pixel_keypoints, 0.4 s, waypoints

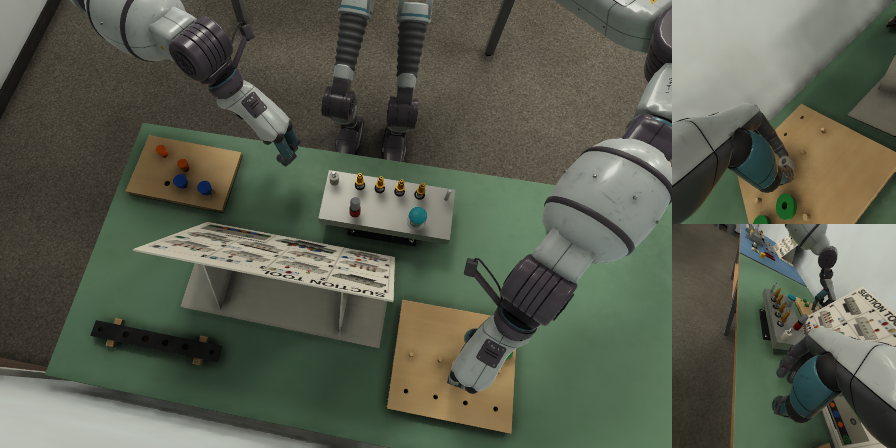R -128 -168 1003, 3 36 93, 73 63 -26, 32, tips 21 32 153, 34 84 155, 9 85 154. L 236 263 884, 3 36 93, 48 -82 30, 3, tips 21 -42 153, 24 -76 155, 9 -54 83. Base. Camera 1772, -3 -36 -93

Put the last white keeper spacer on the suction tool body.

R430333500430370501449394499t500500500i500500500 L641696481627699483623712484t501491498i502508497m500500497
